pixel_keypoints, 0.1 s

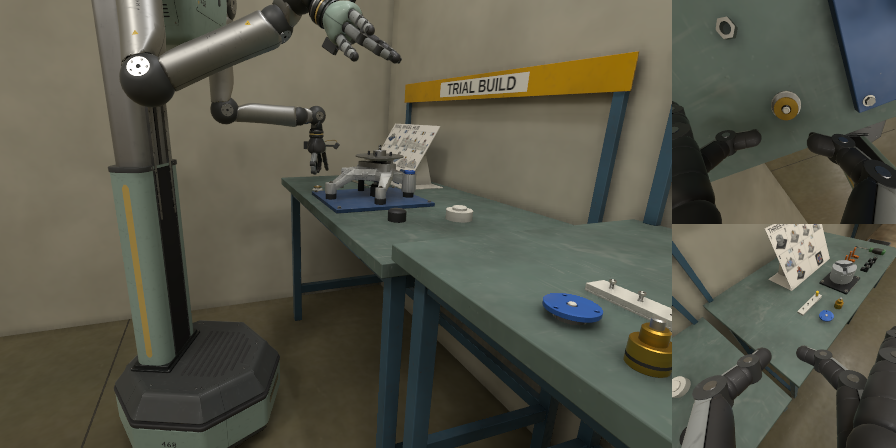R 98 -315 707, 73 64 -24, -48 24 -84, 25, tips 0 -22 145, 23 100 131, 0 21 147, -23 102 129. L -81 -212 1593, -1 96 27, -19 27 -94, 42, tips 0 31 129, 23 -99 132, 0 -29 131, -23 -100 131. Base. Camera 1088, 1 -96 -28

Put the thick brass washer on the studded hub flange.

R505200497556251493548246500t500499500i500503498m500500500r500500500 L480380498478425495483422502t500500500i500497497m500500500r500497497 B501499501
